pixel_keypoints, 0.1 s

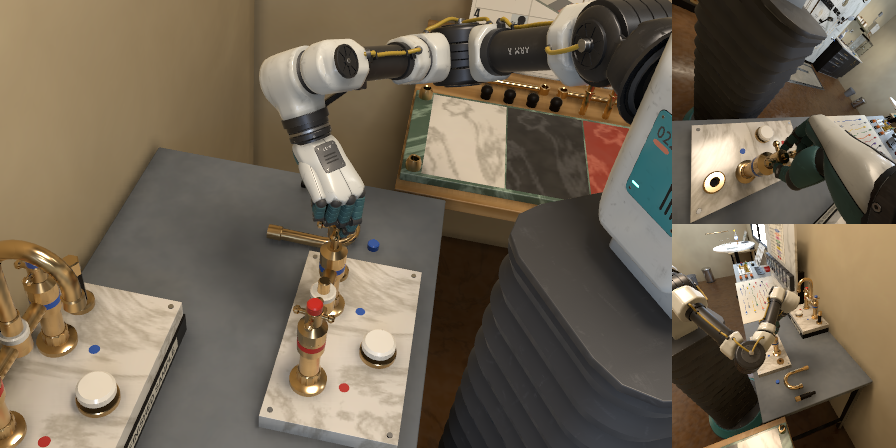R 1 -1 1058, -8 72 69, 60 58 -54, 7, tips 14 33 124, 15 65 125, 7 45 63, -10 43 56, -22 42 51. Base. Camera 938, 8 -72 -69

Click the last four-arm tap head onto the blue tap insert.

R507404501495493499503505503t501518494i504482494m500500501r500500500l501500501 B500500500
